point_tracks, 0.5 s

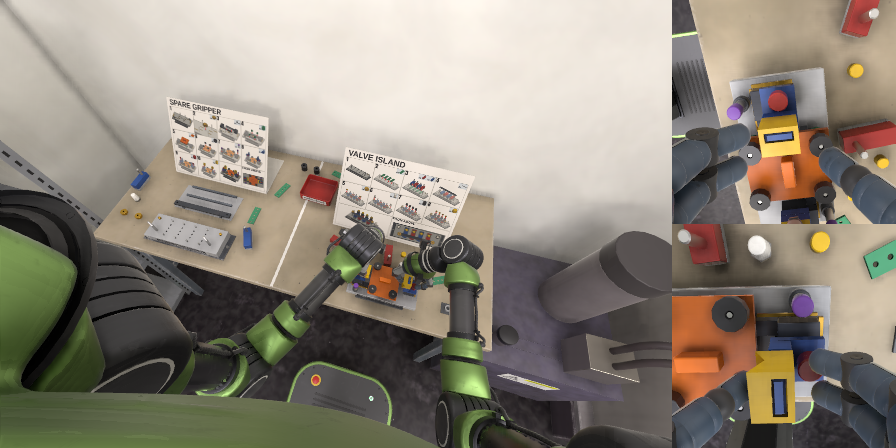R 224 173 891, -1 52 86, 98 19 -10, 33, tips 0 -26 145, 12 24 146, -12 25 147. L 88 110 867, 0 52 86, 49 -75 45, 44, tips 0 31 146, 12 -30 147, -12 -31 146. Base. Head 16 59. Camera 974, 0 -51 -86
0: (419.1, 264.5, 0.788)
1: (400.1, 278.4, 0.894)
2: (417.7, 282.1, 0.888)
3: (0.000, -0.026, 0.145)
4: (0.012, 0.024, 0.146)
5: (-0.012, 0.025, 0.147)
10: (368.8, 241.4, 0.764)
11: (369.5, 251.6, 0.881)
12: (359.8, 269.2, 0.852)
13: (0.000, 0.031, 0.146)
14: (0.012, -0.030, 0.147)
15: (-0.012, -0.031, 0.146)
base: (0.000, 0.000, 0.000)
head: (0.281, 1.029)

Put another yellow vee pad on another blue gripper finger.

0: (424.1, 251.7, 0.740)
1: (400.7, 267.4, 0.846)
2: (424.7, 272.3, 0.840)
3: (0.000, -0.033, 0.145)
4: (0.012, 0.033, 0.146)
5: (-0.012, 0.033, 0.147)
10: (368.8, 241.4, 0.764)
11: (369.5, 251.7, 0.881)
12: (359.8, 269.2, 0.852)
15: (-0.012, -0.030, 0.146)
